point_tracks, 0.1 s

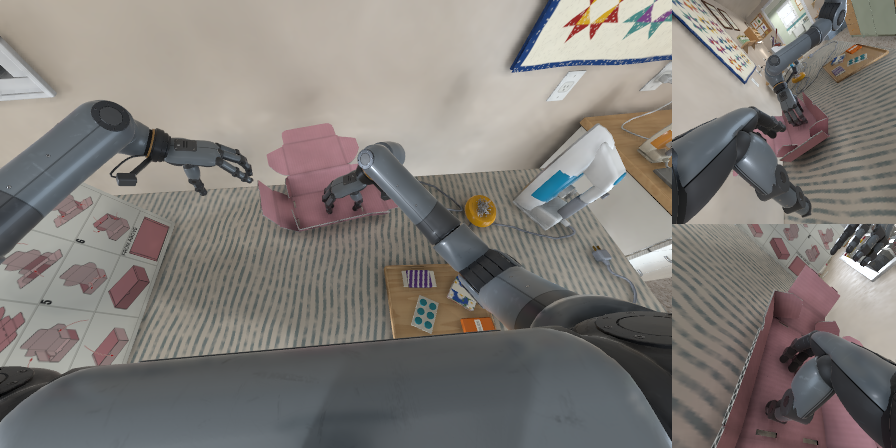R 23 -51 767, 0 51 86, -100 1 -1, 59, tips 17 10 123, 27 88 125, 6 83 124, -16 84 121. L -269 -100 599, 17 46 87, -94 34 1, 96, tips 17 12 122, 29 -105 124, 6 -107 125, -18 -105 121. Base. Head -5 59. Camera 1554, 0 -52 -86
0: (343.5, 181.3, 0.663)
1: (354.9, 206.4, 0.767)
2: (329.7, 206.7, 0.766)
3: (0.017, 0.010, 0.123)
4: (0.027, 0.088, 0.125)
5: (0.006, 0.083, 0.124)
6: (-0.016, 0.084, 0.121)
10: (190.9, 145.9, 0.494)
11: (202.0, 189.9, 0.600)
12: (246.8, 173.9, 0.599)
13: (0.017, 0.012, 0.122)
14: (0.029, -0.105, 0.124)
15: (0.006, -0.107, 0.125)
16: (-0.018, -0.105, 0.121)
base: (0.000, 0.000, 0.000)
head: (-0.079, 1.032)

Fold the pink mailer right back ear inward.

0: (344.0, 184.7, 0.678)
1: (355.4, 209.0, 0.780)
2: (331.2, 209.4, 0.781)
3: (0.017, 0.011, 0.123)
4: (0.027, 0.085, 0.124)
10: (192.0, 145.3, 0.498)
11: (202.8, 189.3, 0.603)
12: (247.3, 173.3, 0.603)
13: (0.017, 0.013, 0.122)
14: (0.029, -0.107, 0.123)
16: (-0.018, -0.107, 0.121)
head: (-0.077, 1.031)
